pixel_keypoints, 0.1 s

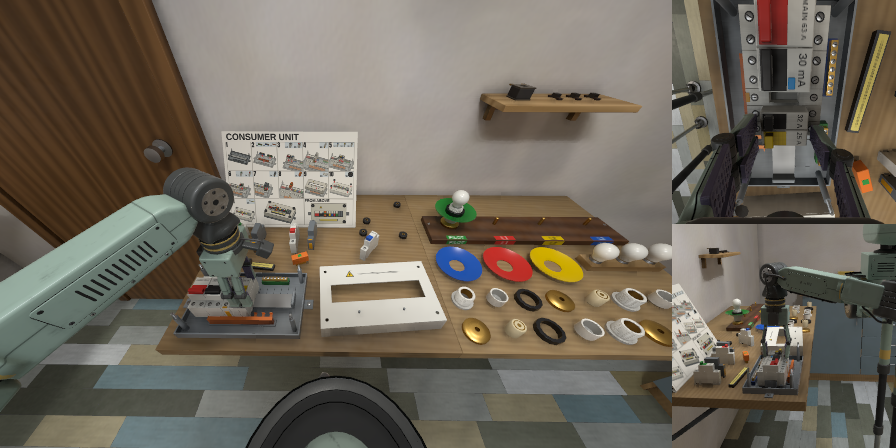R -201 138 497, 0 74 67, 1 -67 74, 57. Base. Head 0 42. Camera 515, 0 -74 -67

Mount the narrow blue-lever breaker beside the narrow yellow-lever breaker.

R391536494402616489414567500 B500500500
